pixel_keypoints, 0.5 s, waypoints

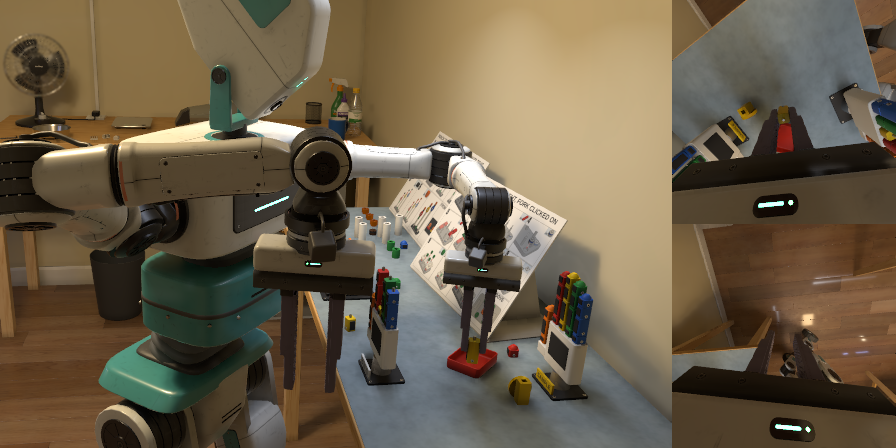R -30 177 826, -5 94 32, -100 -7 4, 36. L 246 214 1273, -4 95 32, -98 -10 17, 20. Base. Camera 1553, 5 -95 -32

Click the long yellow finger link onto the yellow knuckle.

R477585500497729500450724500 L577448505565544502577544509 B500500500
